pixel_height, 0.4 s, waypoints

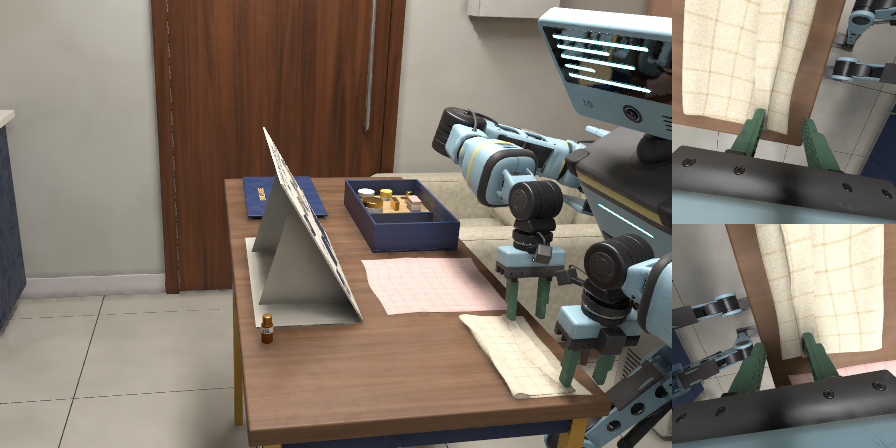R 372 567 1088, 2 99 -14, -98 0 -17, 46. L 406 568 883, -3 99 13, 98 0 18, 46. Base. Camera 589, 1 35 94, 100 -4 0

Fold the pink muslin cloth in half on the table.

R533309025500500500500 L591373024 B500500500
